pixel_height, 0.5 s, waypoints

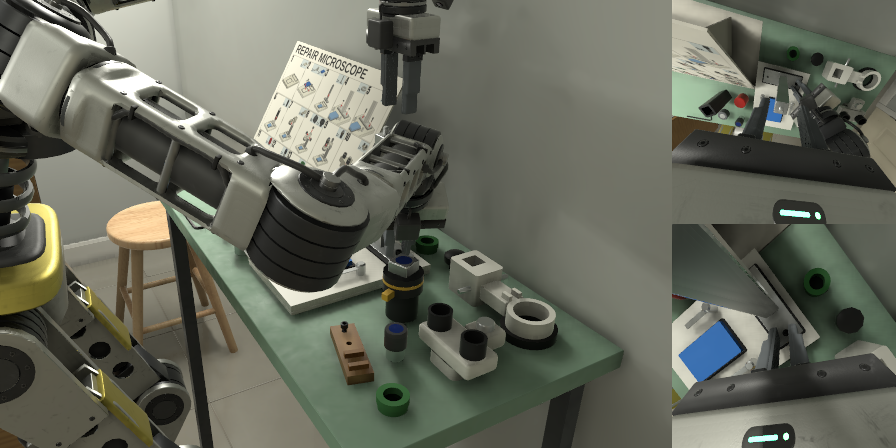R 88 441 810, -2 89 45, 100 0 6, 14. L 88 234 864, 0 100 0, 48 0 -88, 40. Base. Camera 484, 0 44 90, 100 1 0

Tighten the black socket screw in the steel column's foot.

R398244043500500501499 L398100251 B500500500
